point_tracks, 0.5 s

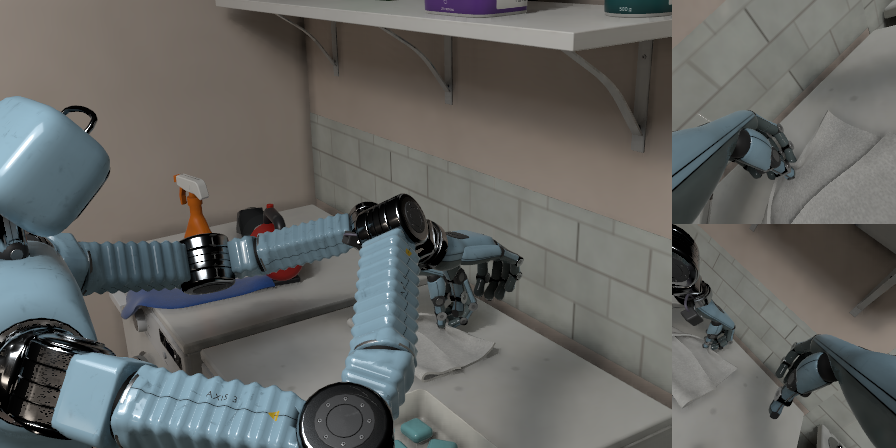R 197 107 1140, 13 90 41, 72 -37 59, 44, tips 16 59 128, 25 119 128, 6 119 127, -11 120 122, -28 123 106. L 205 175 1434, -4 95 31, -95 6 -31, 0, tips 16 -78 127, 25 -93 127, 6 -94 128, -11 -90 123, -27 -93 106. Camera 695, -6 -94 -34
0: (464.6, 221.9, 1.091)
1: (456.2, 305.7, 1.122)
2: (483.3, 286.9, 1.159)
3: (0.016, 0.059, 0.128)
4: (0.025, 0.119, 0.128)
5: (0.006, 0.119, 0.127)
6: (-0.011, 0.120, 0.122)
7: (-0.028, 0.123, 0.106)
10: (452.7, 257.2, 1.397)
11: (442.1, 318.9, 1.431)
12: (451.9, 317.9, 1.437)
13: (0.016, -0.078, 0.127)
14: (0.025, -0.093, 0.127)
15: (0.006, -0.094, 0.128)
16: (-0.011, -0.090, 0.123)
17: (-0.027, -0.093, 0.106)

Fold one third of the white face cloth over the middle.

0: (464.5, 221.9, 1.091)
1: (456.2, 305.6, 1.122)
2: (483.2, 286.9, 1.159)
3: (0.016, 0.059, 0.127)
7: (-0.028, 0.122, 0.106)
13: (0.017, -0.086, 0.124)
14: (0.024, -0.089, 0.127)
15: (0.006, -0.090, 0.127)
